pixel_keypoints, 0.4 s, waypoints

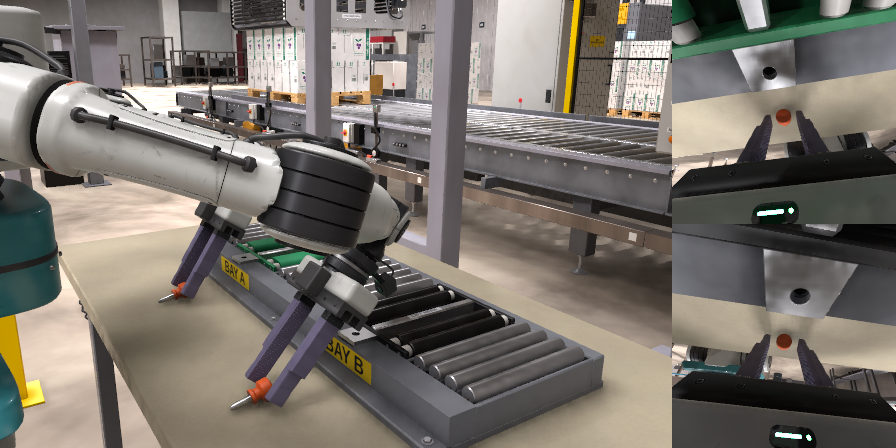R -87 201 772, -57 81 -13, 52 23 -82, 51. L -271 110 1095, -47 88 -6, 53 22 -82, 45. Base. Camera 413, 0 -96 -27

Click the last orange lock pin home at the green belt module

R485624502421726498442759506 L381507501356605498342585505 B500500500
